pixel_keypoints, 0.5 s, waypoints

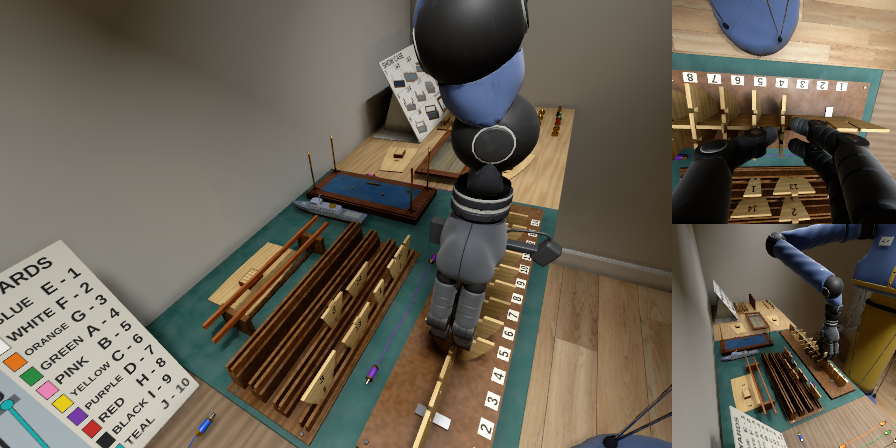R 170 133 461, 7 84 54, -53 49 -69, 14, tips 0 -20 176, 15 17 178, -15 17 178. Base. Camera 509, -12 -79 -59

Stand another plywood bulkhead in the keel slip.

R629520478620613485614642475t500499500i500502500m500501500
